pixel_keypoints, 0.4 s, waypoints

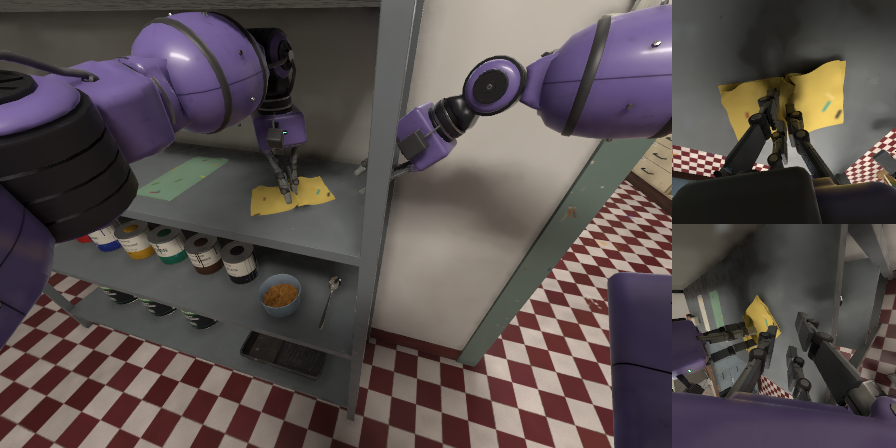R 68 -100 523, -61 36 71, 58 81 10, 22. L -105 -81 564, 3 77 64, 94 -24 25, 6. Camera 1232, 0 -78 -62

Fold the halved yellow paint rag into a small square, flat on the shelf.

R579376499526414499537439499 L423354457457426471444435478
